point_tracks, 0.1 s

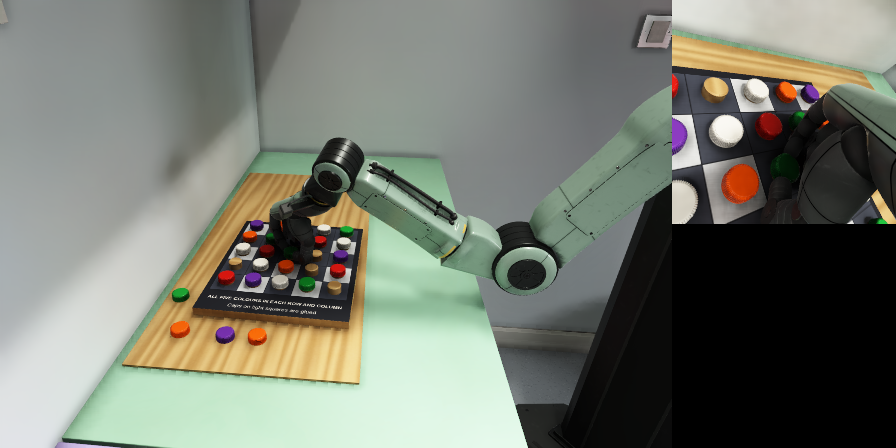R -88 64 922, -1 87 48, -61 -39 69, 13, tips 22 33 128, 23 78 130, 8 53 80, -13 50 71. Base. Camera 527, 1 -88 -48
0: (289.0, 201.4, 0.864)
1: (295.9, 258.2, 0.911)
2: (287.0, 251.1, 0.934)
3: (0.022, 0.033, 0.128)
4: (0.023, 0.078, 0.130)
5: (0.008, 0.053, 0.080)
6: (-0.013, 0.050, 0.071)
base: (0.000, 0.000, 0.000)

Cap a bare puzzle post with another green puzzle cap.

0: (289.1, 201.7, 0.864)
1: (296.2, 258.7, 0.910)
2: (286.9, 251.2, 0.934)
3: (0.022, 0.032, 0.128)
4: (0.023, 0.079, 0.130)
